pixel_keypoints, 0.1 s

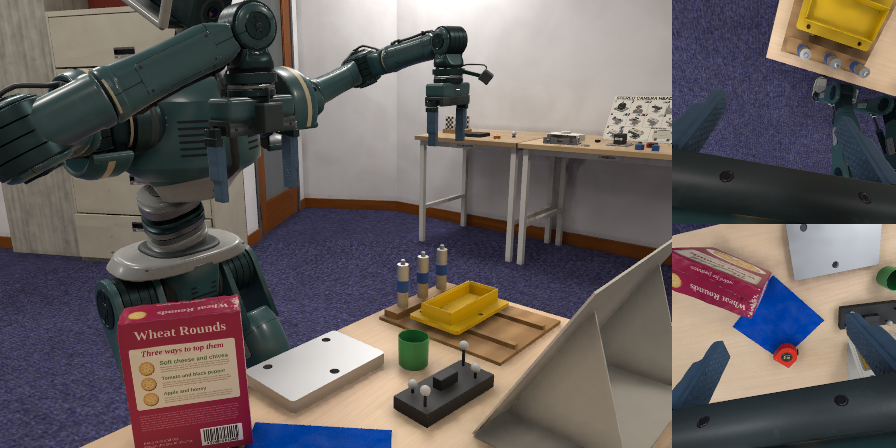R -109 -53 776, 3 96 26, 69 -21 69, 110. L 250 -193 1260, 3 97 26, -68 21 -70, 102. Base. Camera 1249, -3 -97 -26

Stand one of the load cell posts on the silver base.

R413311498379454501456433496 L609292499594378501621370497
